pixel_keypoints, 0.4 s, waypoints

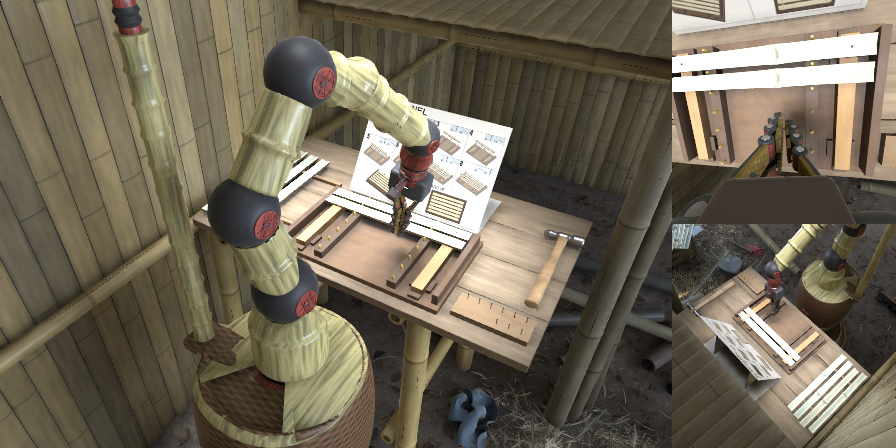R 162 3 1349, -7 68 73, 83 45 -34, 2. Base. Camera 1713, -2 -80 -61

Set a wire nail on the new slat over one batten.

R529410575522459569527462571 B500500500
